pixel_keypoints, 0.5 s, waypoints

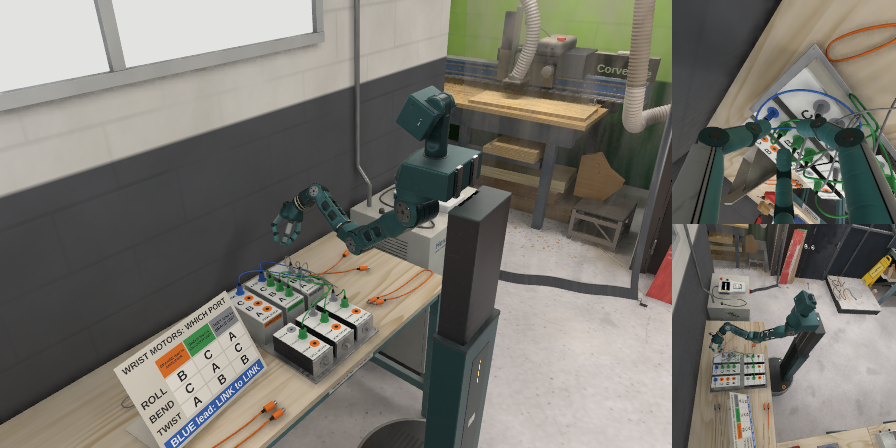R -208 65 1997, -35 91 22, 87 40 -29, 34, tips 0 -26 152, 22 13 153, -22 13 153. Base. Camera 1252, -2 -88 -48

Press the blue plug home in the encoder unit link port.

R439490480427530487443537487t500496500i503502500m497502500 B500500500
